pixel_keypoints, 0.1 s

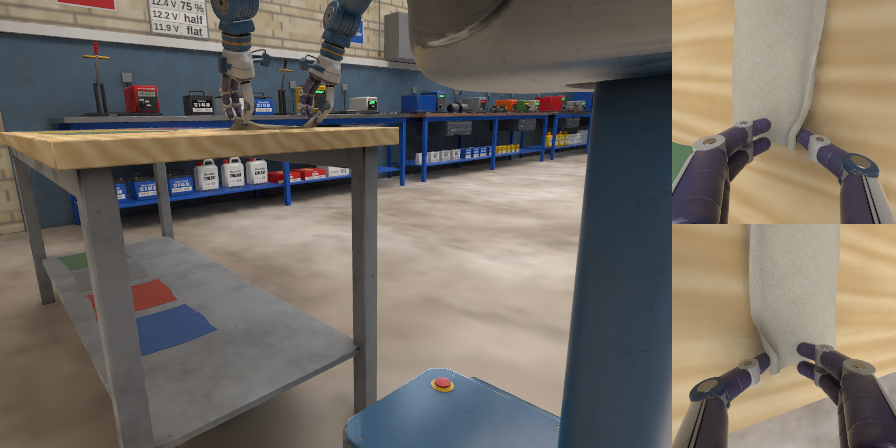R -60 -284 1085, -32 85 41, -61 -52 60, 28, tips 0 -23 145, 12 22 146, -12 22 147. L -221 -250 955, -10 80 59, 61 52 -60, 28, tips 0 23 145, 12 -22 146, -12 -22 146. Camera 819, -2 -97 -24

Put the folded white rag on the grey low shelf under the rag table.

R489264500481338501473331497t500500500i500500500m500500500 L401253501410340495398329500t500501501i500500500m500500501
